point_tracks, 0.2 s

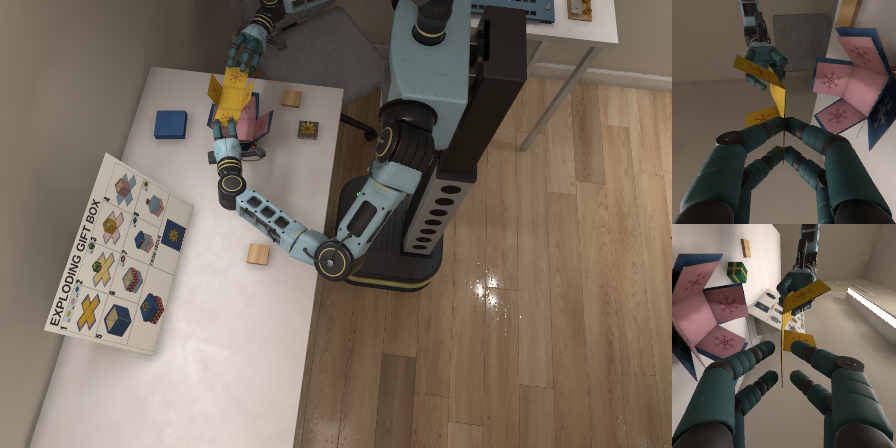R -266 -422 1364, -40 88 -25, 1 -27 -96, 15, tips 18 -17 130, 19 15 130, -19 14 130, -19 -14 130. L -287 -258 1299, -20 -83 52, -3 54 84, 0, tips 18 6 130, 19 -5 130, -19 -6 130, -19 5 130. Base. Camera 2118, 2 -37 -93
0: (256.4, 33.1, 1.394)
1: (238.3, 71.5, 1.381)
2: (236.0, 64.2, 1.347)
3: (0.018, -0.017, 0.130)
4: (0.019, 0.015, 0.130)
5: (-0.019, 0.014, 0.130)
6: (-0.019, -0.014, 0.130)
10: (227.8, 158.6, 1.237)
11: (224.5, 125.9, 1.308)
12: (223.4, 120.5, 1.291)
13: (0.018, 0.006, 0.130)
14: (0.019, -0.005, 0.130)
15: (-0.019, -0.006, 0.130)
16: (-0.019, 0.005, 0.130)
base: (0.000, 0.000, 0.000)

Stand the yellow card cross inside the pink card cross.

0: (256.1, 33.9, 1.394)
1: (238.1, 72.8, 1.383)
2: (235.5, 64.5, 1.344)
3: (0.018, -0.017, 0.131)
4: (0.019, 0.018, 0.131)
5: (-0.019, 0.018, 0.131)
6: (-0.019, -0.018, 0.131)
10: (227.9, 158.5, 1.237)
11: (224.6, 125.9, 1.308)
12: (223.4, 120.4, 1.291)
13: (0.018, -0.005, 0.125)
14: (0.019, 0.013, 0.119)
15: (-0.019, 0.015, 0.117)
16: (-0.019, -0.014, 0.119)
